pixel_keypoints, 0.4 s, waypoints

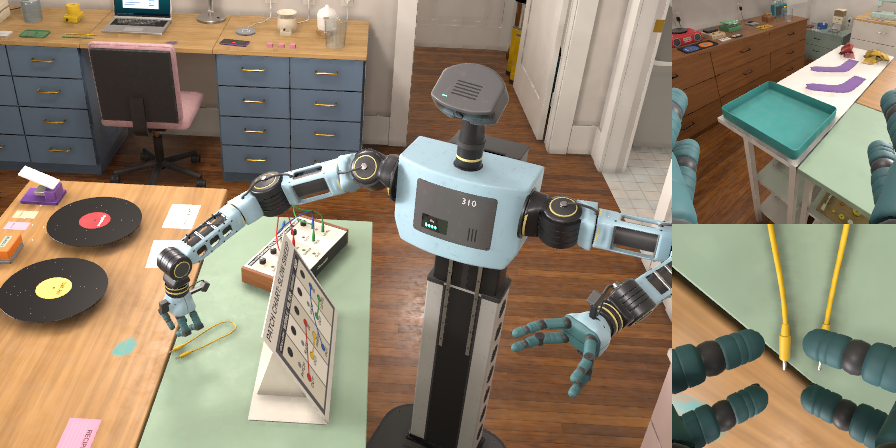R -404 283 1982, -2 84 54, 67 41 -61, 18, tips 19 -17 109, 19 17 109, -19 17 109, -19 -17 109. L 363 236 1302, -82 42 -40, -57 -46 68, 112, tips 19 66 131, 19 -66 131, -19 -66 131, -19 66 131. Base. Camera 1374, 2 -84 -54

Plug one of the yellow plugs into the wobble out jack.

R342608502344658501349666503t500500500i500500500m500500500r500500500 L753657503 B500500500
